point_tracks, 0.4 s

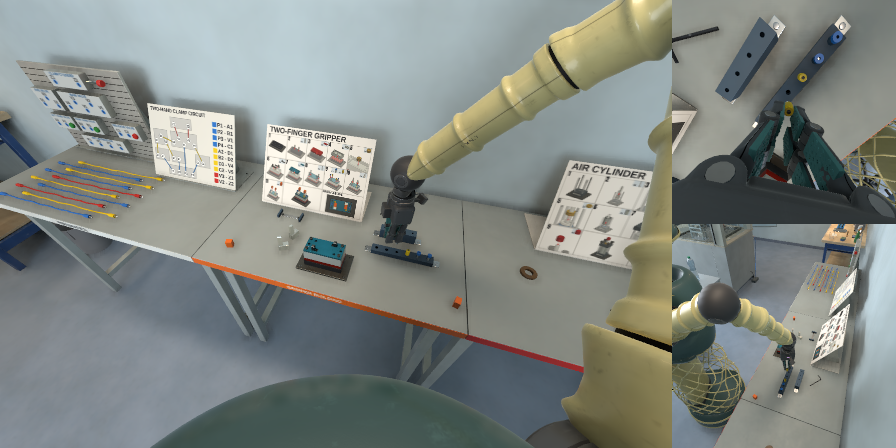R 177 36 812, 0 69 72, 10 72 -69, 11. Base. Head -6 45. Camera 705, 0 -70 -71
0: (399.2, 205.8, 0.725)
1: (391.1, 230.9, 0.822)
2: (393.5, 238.4, 0.801)
base: (0.000, 0.000, 0.000)
head: (-0.105, 0.790)

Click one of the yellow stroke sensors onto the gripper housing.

0: (374.4, 204.3, 0.685)
1: (368.3, 232.7, 0.777)
2: (371.9, 237.2, 0.765)
